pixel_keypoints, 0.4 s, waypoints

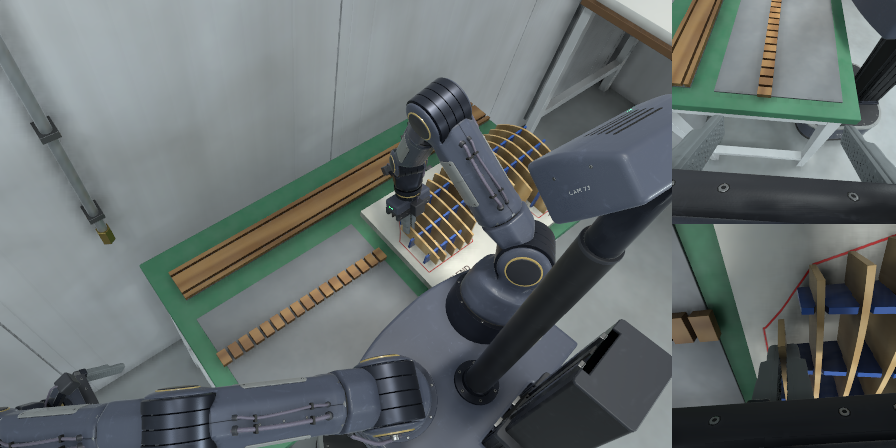R 194 9 1383, 11 72 69, 79 -48 37, 5. L -375 314 948, 57 -1 82, 61 67 -42, 110. Base. Camera 1191, 5 -56 -83

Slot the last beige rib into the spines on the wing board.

R569457507568509508572504505 L231783499312797500280711500 B501500500
